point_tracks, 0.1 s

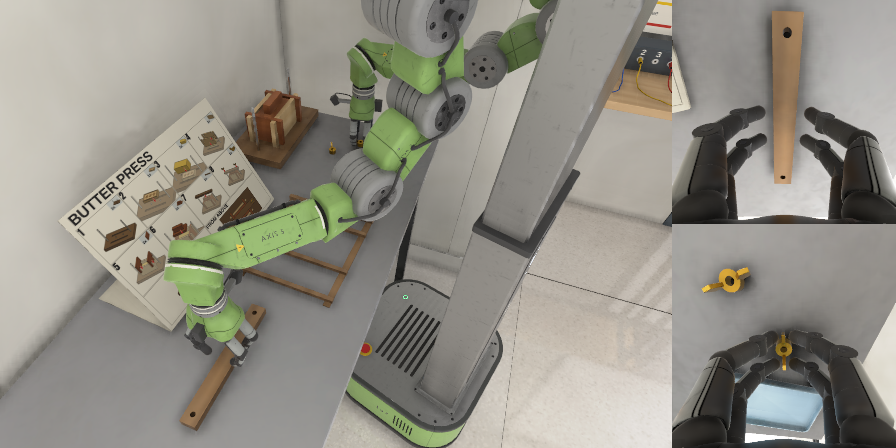R 74 -248 1313, 0 68 74, 18 -72 67, 11, tips 19 -13 146, 18 13 146, -18 13 146, -18 -13 146. L -205 228 834, -1 68 74, 93 28 -25, 43, tips 18 30 146, 18 -29 146, -18 -28 146, -18 28 146. Base. Camera 819, 0 -68 -74
0: (361.8, 102.7, 1.225)
1: (359.4, 141.7, 1.303)
2: (360.8, 135.4, 1.323)
3: (0.019, -0.013, 0.146)
4: (0.018, 0.013, 0.146)
5: (-0.018, 0.013, 0.146)
6: (-0.018, -0.013, 0.146)
10: (212.2, 311.3, 0.746)
11: (239.5, 351.4, 0.826)
12: (210.4, 339.6, 0.842)
13: (0.018, 0.030, 0.146)
14: (0.018, -0.029, 0.146)
15: (-0.018, -0.028, 0.146)
16: (-0.018, 0.028, 0.146)
base: (0.000, 0.000, 0.000)

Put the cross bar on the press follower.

0: (361.8, 102.7, 1.225)
1: (359.5, 140.9, 1.305)
2: (360.6, 136.1, 1.321)
3: (0.019, -0.009, 0.146)
4: (0.018, 0.010, 0.146)
5: (-0.018, 0.008, 0.146)
6: (-0.018, -0.008, 0.146)
10: (214.2, 315.2, 0.755)
11: (241.8, 354.9, 0.835)
12: (211.5, 342.7, 0.852)
13: (0.018, 0.031, 0.147)
14: (0.018, -0.031, 0.146)
15: (-0.018, -0.031, 0.146)
16: (-0.018, 0.031, 0.146)
